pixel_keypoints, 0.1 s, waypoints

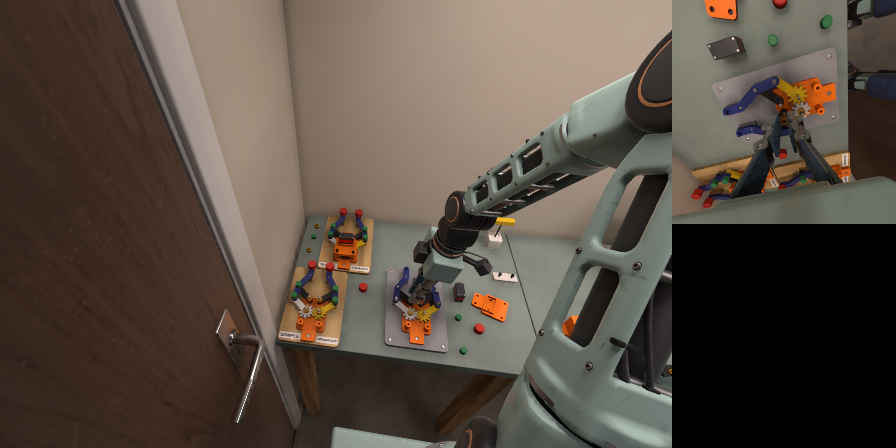R 190 163 765, -15 66 73, -15 72 -68, 13. Base. Camera 1536, 0 -69 -73

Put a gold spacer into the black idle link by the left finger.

R598561502578596499579610505 B500500500
